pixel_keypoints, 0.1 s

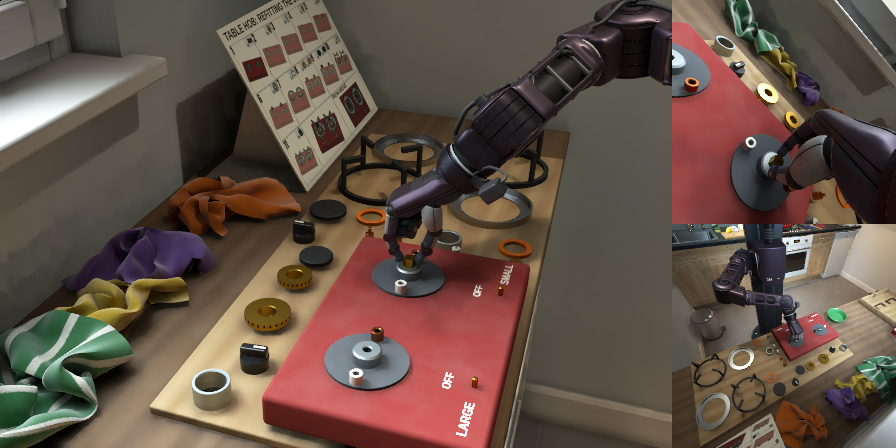R 93 38 944, -1 87 49, -98 -11 18, 6, tips 12 27 105, 13 53 105, 5 38 58, -8 35 52, -18 34 48. Base. Camera 586, 0 -87 -49

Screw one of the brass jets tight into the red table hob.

R578414500585546500561543500t495498500i505502500m500500500r500500500l500500500 B500500500
